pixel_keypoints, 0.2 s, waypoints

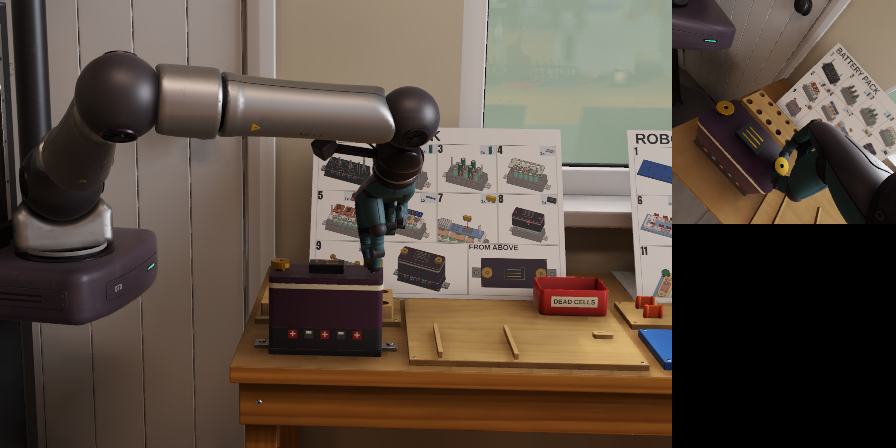R 49 46 1404, -1 98 22, -21 -22 95, 13, tips 15 26 124, 15 64 126, 7 45 63, -10 43 56, -22 42 51. Base. Camera 475, 1 -98 -22

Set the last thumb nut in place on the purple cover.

R537423499539558495531546502t500491500i500509499m500499501r500500501l500500502 B500500500
